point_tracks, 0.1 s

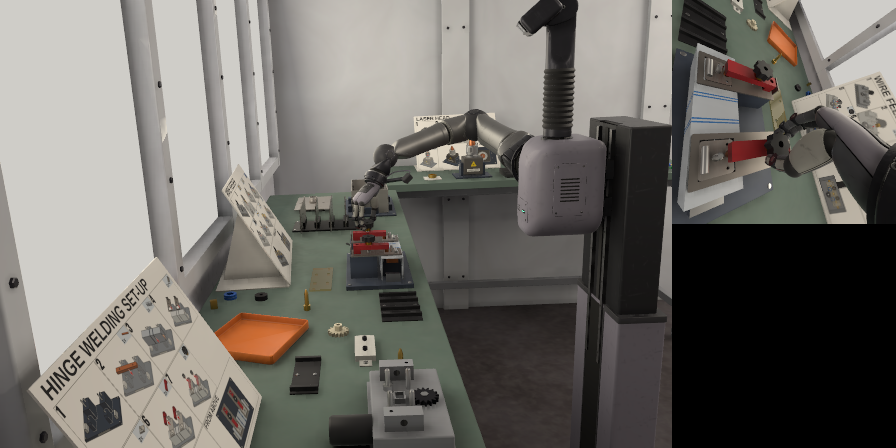R 86 2 1711, 6 96 26, -74 21 -63, 24, tips 10 21 104, 20 57 106, 6 58 105, -8 34 50. Base. Camera 1403, -5 -97 -25
0: (364.0, 181.3, 1.680)
1: (371.6, 222.1, 1.725)
2: (360.3, 225.5, 1.697)
3: (0.010, 0.021, 0.104)
4: (0.020, 0.057, 0.106)
5: (0.006, 0.058, 0.105)
6: (-0.008, 0.034, 0.050)
base: (0.000, 0.000, 0.000)

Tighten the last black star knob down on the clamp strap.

0: (364.5, 181.2, 1.679)
1: (371.1, 223.1, 1.714)
2: (361.4, 224.5, 1.705)
3: (0.018, 0.056, 0.088)
4: (0.017, 0.036, 0.098)
5: (0.005, 0.039, 0.097)
6: (-0.008, 0.034, 0.049)
